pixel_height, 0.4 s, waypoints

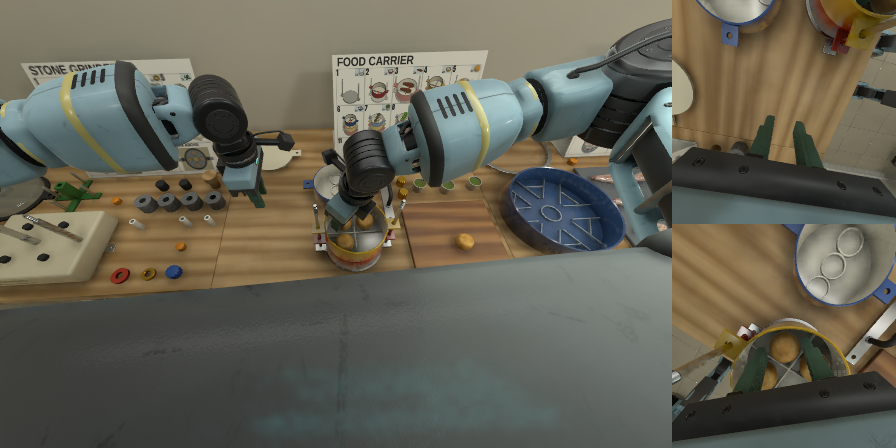R 18 453 276, -15 98 12, 64 0 77, 48. L -171 409 305, 0 100 0, 5 0 -100, 27. Base. Head -6 60. Camera 556, 0 87 50, 100 0 0

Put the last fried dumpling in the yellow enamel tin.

R346189209500500500505 L259195147 B500500500 E501500
